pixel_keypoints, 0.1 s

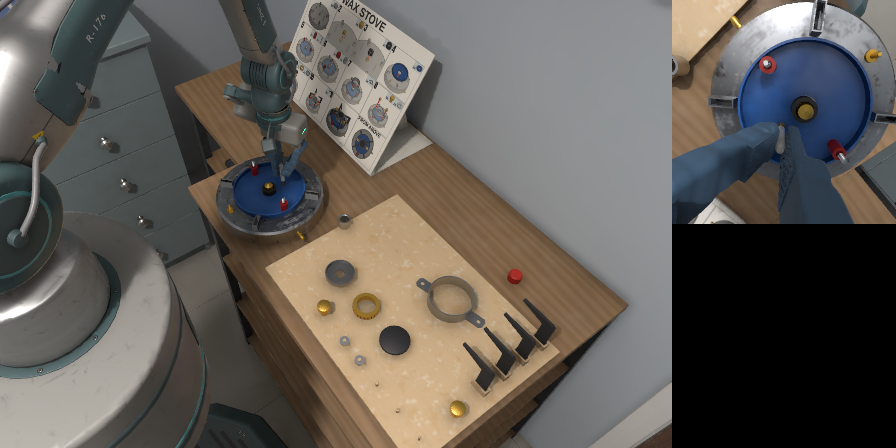R -117 -116 1114, 0 62 79, -93 -29 23, 7. Camera 893, -1 -62 -78

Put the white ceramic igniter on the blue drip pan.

R439353502449420503440417501
